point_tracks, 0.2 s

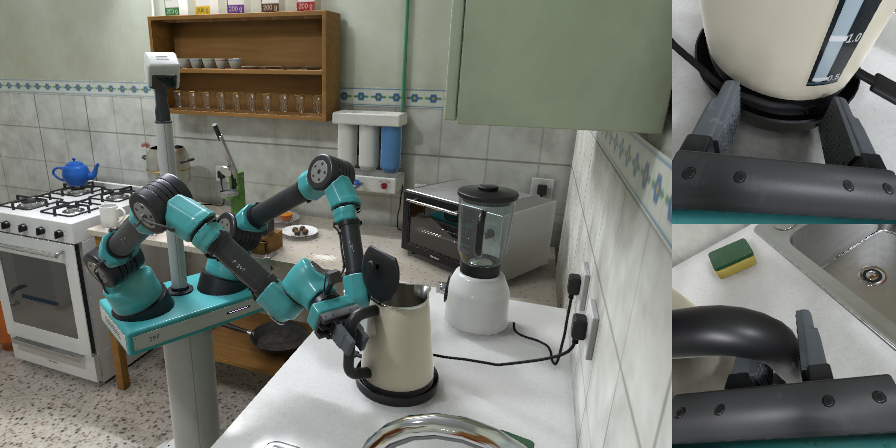R 37 233 977, 53 57 -62, -81 13 -57, 23. L 132 288 1176, -1 57 -82, -100 -1 1, 70. Camera 667, 1 -95 -31
0: (322.3, 300.8, 1.052)
1: (362.4, 338.6, 0.990)
2: (345.2, 344.5, 0.965)
10: (386.7, 308.8, 1.274)
11: (371.7, 344.6, 1.176)
12: (409.7, 344.9, 1.175)

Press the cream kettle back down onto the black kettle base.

0: (322.4, 302.6, 1.053)
1: (358.3, 342.2, 0.985)
2: (350.3, 345.1, 0.973)
10: (387.0, 308.9, 1.274)
11: (371.9, 344.8, 1.175)
12: (409.9, 345.1, 1.174)
